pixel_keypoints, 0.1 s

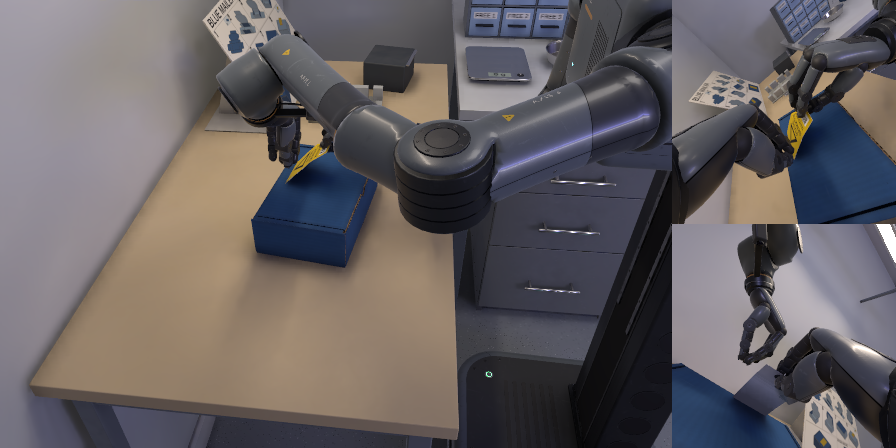R -11 -143 1043, -82 25 52, -50 -76 -42, 0, tips 17 41 122, 24 51 124, 6 52 124, -12 44 118. L -81 -115 1012, 4 75 66, -14 66 -74, 0, tips 16 -40 123, 24 -51 124, 6 -50 124, -13 -52 121. Base. Camera 699, -3 -78 -63

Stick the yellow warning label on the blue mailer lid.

R558360510503400510497387510t506526488i498482491m500488493r500500500 L451303522456399521458389521t501497500i500502499m500501500r500500500 B500500500
